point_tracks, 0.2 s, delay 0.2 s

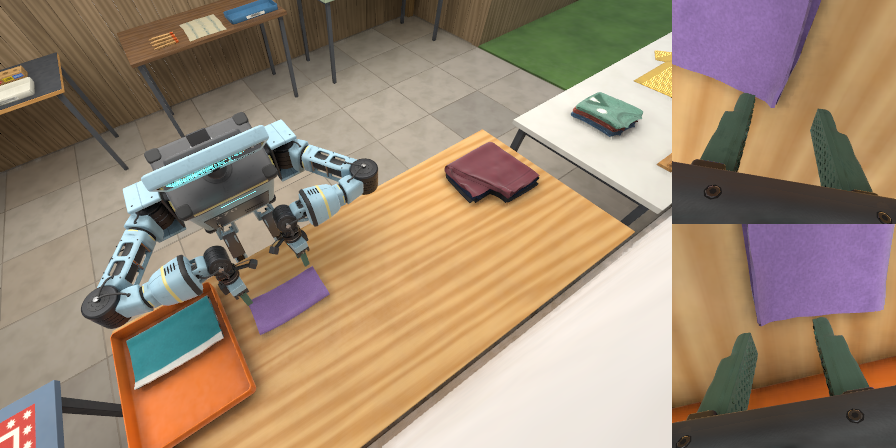R -314 254 1067, 20 69 70, 59 48 -65, 44. L -125 129 1137, 20 71 68, -58 -47 66, 44. Base. Camera 1874, -8 -56 -82
0: (229.4, 276.3, 0.983)
1: (241.1, 290.2, 1.088)
2: (248.4, 301.8, 1.046)
10: (291.7, 235.7, 1.055)
11: (297.1, 253.0, 1.158)
12: (305.9, 262.5, 1.116)
base: (0.000, 0.000, 0.000)

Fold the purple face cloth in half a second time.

0: (231.8, 287.8, 0.956)
1: (241.3, 299.8, 1.063)
2: (252.8, 310.0, 1.029)
10: (287.0, 239.2, 1.046)
11: (291.2, 256.5, 1.148)
12: (302.6, 264.3, 1.112)
